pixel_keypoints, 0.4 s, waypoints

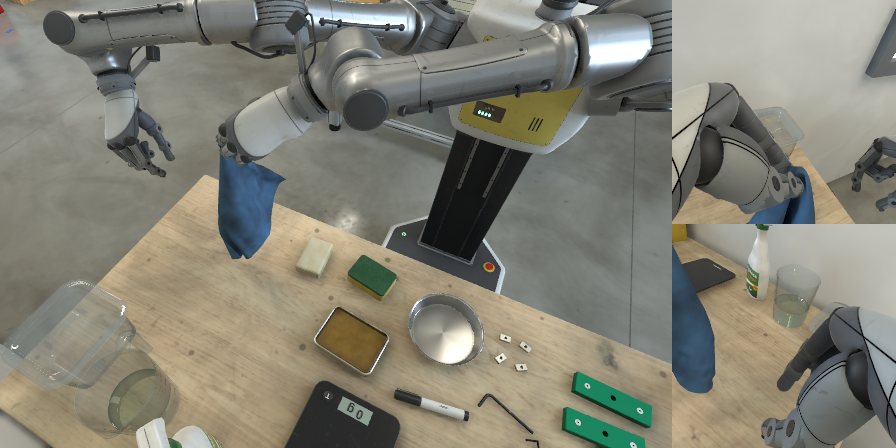R -348 -123 755, 37 59 71, -13 79 -59, 16, tips 15 28 134, 17 73 136, 7 47 80, -11 43 72. L -168 -130 582, -57 6 82, 62 -63 48, 0, tips 17 -43 135, 18 -57 136, 7 -48 67, -11 -47 60. Camera 759, 1 -60 -80

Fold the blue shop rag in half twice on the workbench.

R283345519334404514325425510t500500500i500500500m500500500r500500500 L423341499t504465482i508536480m500500500r500500500
